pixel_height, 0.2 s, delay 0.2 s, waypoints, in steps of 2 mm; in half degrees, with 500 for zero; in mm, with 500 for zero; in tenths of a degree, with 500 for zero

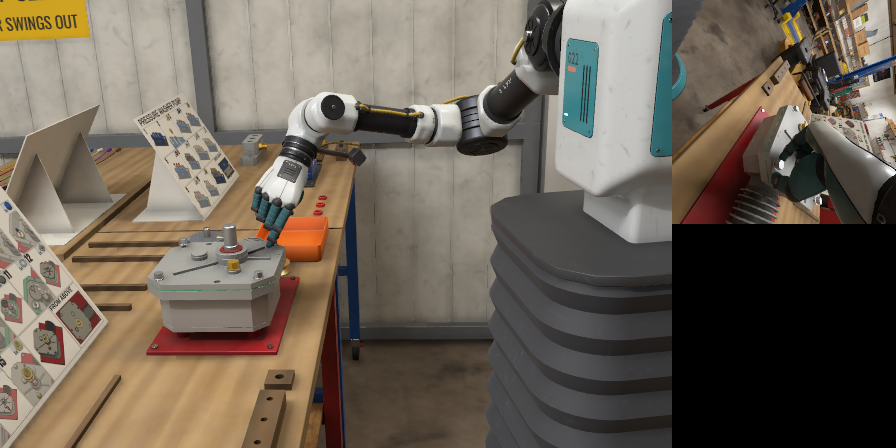R -130 425 1182, -38 92 6, -13 1 -99, 10, tips 16 29 124, 15 64 126, 7 45 64, -10 42 57, -22 41 52. Base. Camera 1442, -1 32 95, 100 4 0

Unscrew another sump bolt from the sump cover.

R273235510496581495502t500499500i500502500m499499507r500499508l501498505 B500501501
